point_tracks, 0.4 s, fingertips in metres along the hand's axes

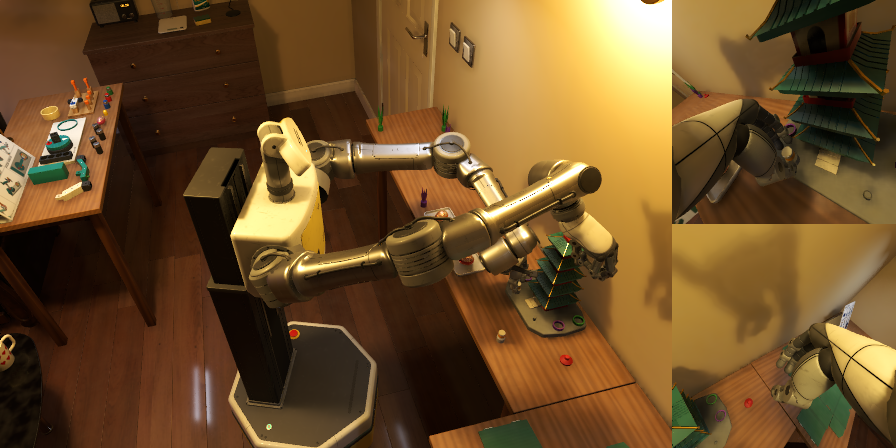R 551 90 1133, 17 66 73, 63 50 -60, 27, tips 15 29 134, 25 72 135, 7 73 135, -11 44 71. L 515 168 1475, 24 75 61, -46 64 -61, 27, tips 15 -29 134, 26 -72 135, 7 -72 135, -11 -44 69. Base. Camera 1995, -8 -73 -68
0: (598.7, 228.3, 1.046)
1: (577.9, 258.6, 1.147)
2: (597.9, 270.4, 1.119)
3 thumb: (0.015, 0.029, 0.134)
4 index: (0.025, 0.072, 0.135)
5 middle: (0.007, 0.073, 0.135)
6 ring: (-0.011, 0.044, 0.071)
10: (515.0, 251.8, 1.402)
11: (514.2, 288.2, 1.460)
12: (518.4, 276.3, 1.489)
13 thumb: (0.015, -0.029, 0.134)
14 index: (0.026, -0.072, 0.135)
15 middle: (0.007, -0.072, 0.135)
16 ring: (-0.011, -0.044, 0.069)
base: (0.000, 0.000, 0.000)

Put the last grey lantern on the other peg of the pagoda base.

0: (571.8, 246.6, 1.098)
1: (554.1, 274.0, 1.200)
2: (572.8, 285.8, 1.171)
3 thumb: (0.015, 0.028, 0.134)
4 index: (0.025, 0.073, 0.136)
10: (508.0, 232.8, 1.416)
11: (507.2, 269.3, 1.476)
12: (511.2, 257.7, 1.505)
14 index: (0.026, -0.073, 0.135)
15 middle: (0.007, -0.072, 0.136)
16 ring: (-0.011, -0.043, 0.071)
